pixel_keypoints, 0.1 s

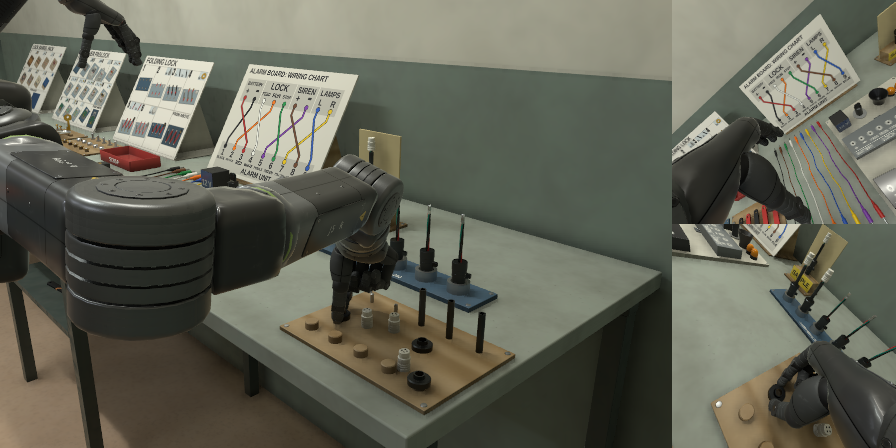R 10 111 838, -17 92 36, 27 -31 91, 11, tips 16 25 125, 16 59 125, 6 44 70, -10 40 62, -21 40 56. L -468 -338 1279, 0 95 32, -74 22 -64, 96, tips 15 12 123, 21 -106 124, 4 -106 125, -13 -107 122, -28 -104 102. Base. Camera 1197, 0 -95 -32

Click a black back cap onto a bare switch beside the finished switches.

R522497499504622506508612494t500515497i501490497m500500498r500500498l500500499 L268164500247258500301254500 B500500500
